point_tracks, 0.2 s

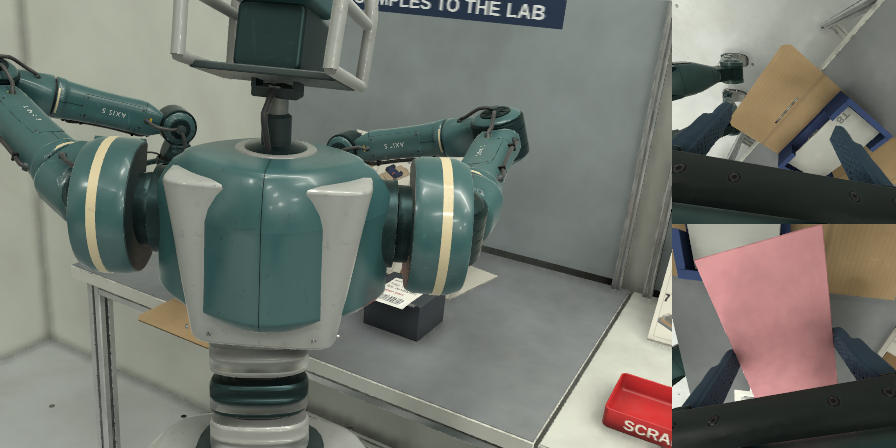R 8 53 1447, -6 94 34, 23 -32 92, 102. L -287 24 1335, -5 94 34, 13 -33 93, 110. Base. Camera 665, 6 -94 -34
0: (342.7, 192.1, 1.406)
1: (331.7, 261.4, 1.391)
2: (345.5, 239.4, 1.503)
10: (176.0, 173.1, 1.294)
11: (188.6, 224.5, 1.396)
12: (165.3, 249.5, 1.275)
base: (0.000, 0.000, 0.000)

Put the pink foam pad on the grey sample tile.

0: (342.7, 192.1, 1.406)
1: (331.8, 261.3, 1.391)
2: (345.5, 239.5, 1.503)
base: (0.000, 0.006, -0.006)
